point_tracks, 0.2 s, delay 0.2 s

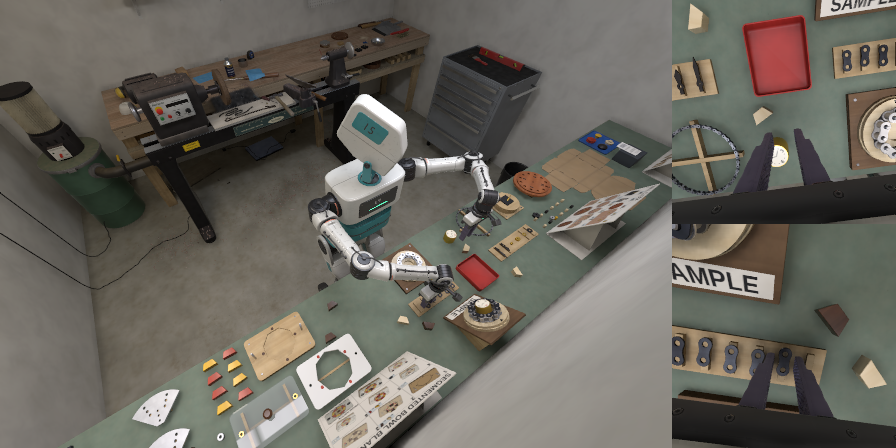R 399 345 1256, 1 62 79, -83 44 -33, 30. L 600 54 1328, 0 61 79, -84 43 -33, 32. Base. Camera 2095, -1 -61 -79
0: (432.9, 289.7, 1.161)
1: (429.9, 298.5, 1.264)
2: (421.6, 304.6, 1.247)
10: (474.1, 218.5, 1.233)
11: (460.4, 237.1, 1.319)
12: (468.1, 232.1, 1.337)
base: (0.000, 0.000, 0.000)

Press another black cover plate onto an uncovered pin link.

0: (432.8, 289.7, 1.161)
1: (427.4, 300.3, 1.259)
2: (424.1, 302.7, 1.252)
10: (474.0, 218.5, 1.233)
11: (460.3, 237.1, 1.320)
12: (468.0, 232.1, 1.337)
